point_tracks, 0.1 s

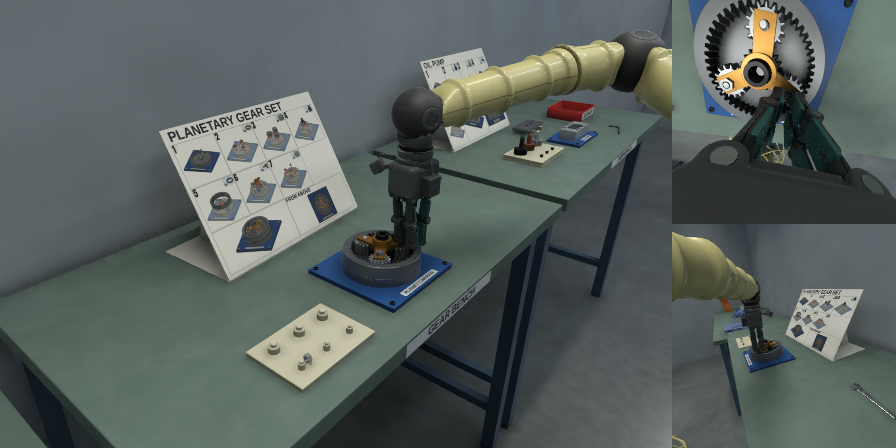R 139 21 978, 1 90 44, 73 -31 61, 12. Base. Camera 530, 0 -90 -44
0: (412.5, 174.3, 0.925)
1: (403.3, 236.8, 0.968)
2: (414.2, 231.4, 0.987)
base: (0.000, 0.000, 0.000)

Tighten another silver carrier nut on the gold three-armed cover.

0: (410.0, 174.5, 0.922)
1: (401.5, 235.5, 0.971)
2: (410.7, 233.5, 0.978)
